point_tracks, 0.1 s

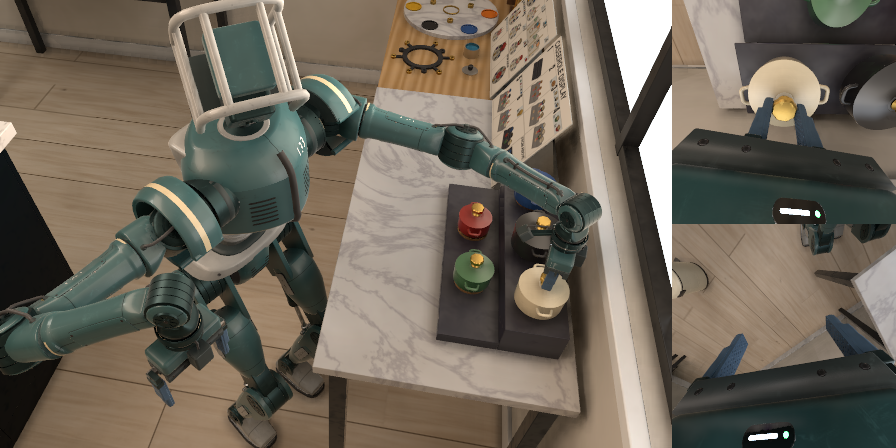R -230 243 971, -1 66 75, 63 -58 52, 110. L 460 116 1273, 0 66 75, 39 -69 61, 31. Base. Camera 1216, 1 -66 -75
0: (181.3, 332.5, 0.881)
1: (164.2, 399.6, 0.937)
2: (223.7, 343.4, 1.005)
10: (564.7, 241.5, 1.183)
11: (550.2, 268.3, 1.288)
12: (546.2, 285.8, 1.257)
base: (0.000, 0.000, 0.000)

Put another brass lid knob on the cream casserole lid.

0: (181.4, 332.6, 0.881)
1: (164.4, 399.7, 0.937)
2: (223.8, 343.5, 1.004)
10: (563.7, 242.7, 1.186)
11: (550.0, 275.5, 1.280)
12: (544.5, 280.7, 1.271)
